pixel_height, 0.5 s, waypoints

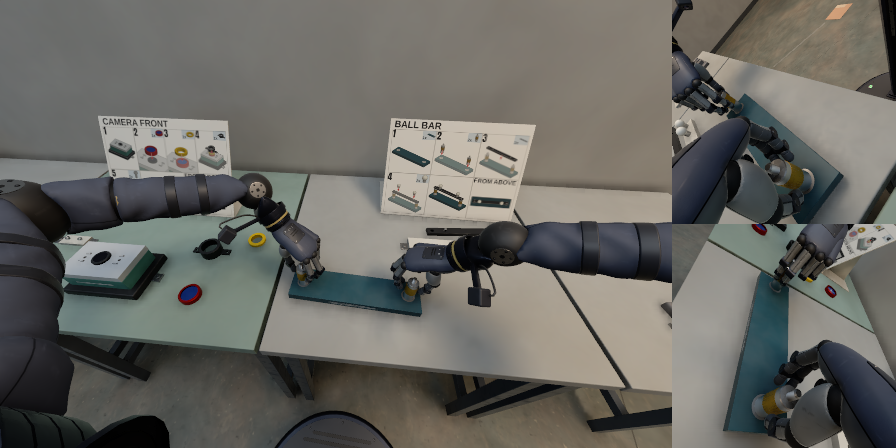R 175 491 285, 0 100 1, -88 0 47, 32, tips 15 23 124, 24 71 126, 6 70 125, -10 40 65, -22 39 59. L -82 492 324, 0 100 0, -87 0 49, 32, tips 16 -23 124, 24 -70 125, 6 -71 125, -10 -40 66, -22 -39 59. Camera 556, 0 71 70, 100 0 0

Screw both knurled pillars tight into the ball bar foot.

R411285065500430501501t500500500i500500500m499500500r500500501l500500500 L301271065500430501501t500501500i500500500m501500500r500500499l501499500
